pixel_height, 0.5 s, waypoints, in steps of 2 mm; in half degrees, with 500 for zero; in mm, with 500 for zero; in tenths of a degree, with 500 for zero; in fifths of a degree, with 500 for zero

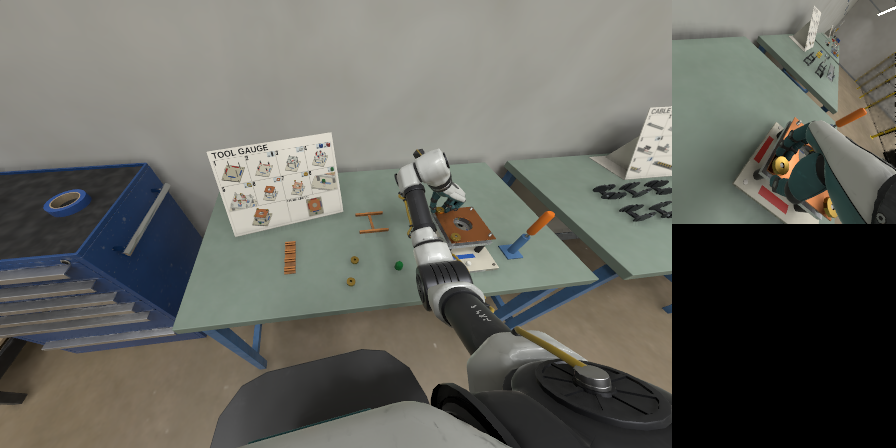R 353 538 541, 0 100 0, 98 0 22, 28, tips 15 25 125, 24 67 126, 6 68 126, -10 43 56, -22 42 51. Base. Head -12 48. Camera 1502, 0 75 66, 100 0 0

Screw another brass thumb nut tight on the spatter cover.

R439208482500370500502t500500500i500502500m500500500r500497503l501498505 B500500500
